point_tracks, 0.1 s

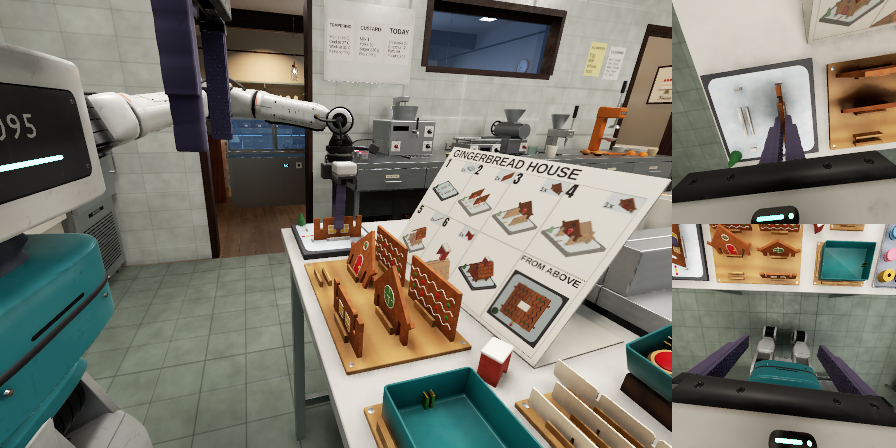R -134 -97 326, -2 94 33, 16 33 -93, 128. L 5 -1 812, -2 94 33, 27 33 -91, 5. Camera 1193, 2 -94 -33
0: (193.8, -2.7, 0.286)
1: (221.8, 128.5, 0.394)
2: (188.7, 136.7, 0.257)
10: (338.3, 177.5, 0.772)
11: (338.4, 224.1, 0.801)
12: (335.7, 221.0, 0.824)

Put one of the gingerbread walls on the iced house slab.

0: (193.7, -2.7, 0.286)
1: (221.7, 128.5, 0.394)
2: (188.7, 136.7, 0.257)
10: (338.2, 178.3, 0.773)
11: (338.3, 224.8, 0.802)
12: (335.7, 221.7, 0.824)
